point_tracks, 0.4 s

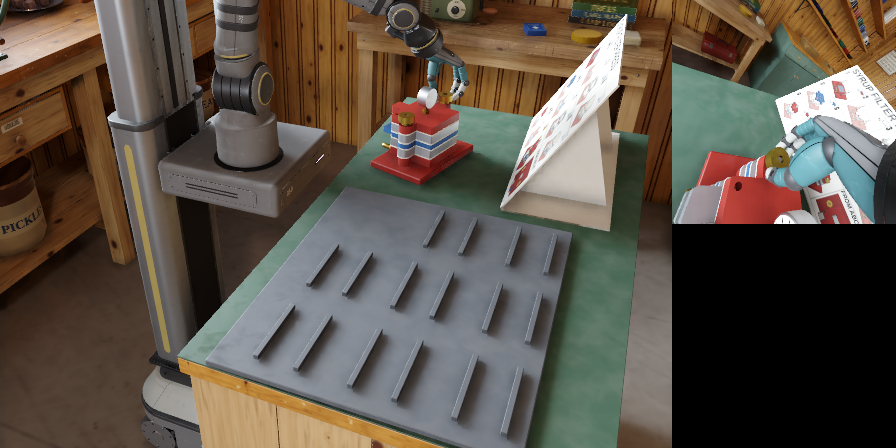R 224 -268 1377, 1 84 54, 95 -17 25, 23, tips 12 22 104, 18 58 105, 3 58 105. Base. Camera 657, -1 -84 -55
0: (448.4, 36.1, 1.311)
1: (433.9, 94.9, 1.371)
2: (453.0, 92.3, 1.382)
3: (0.012, 0.022, 0.104)
4: (0.018, 0.058, 0.105)
5: (0.003, 0.058, 0.105)
base: (0.000, 0.000, 0.000)

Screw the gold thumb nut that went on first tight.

0: (448.6, 35.7, 1.310)
1: (439.8, 95.3, 1.367)
2: (447.7, 91.2, 1.384)
3: (0.013, 0.040, 0.099)
4: (0.017, 0.045, 0.101)
5: (0.004, 0.050, 0.102)
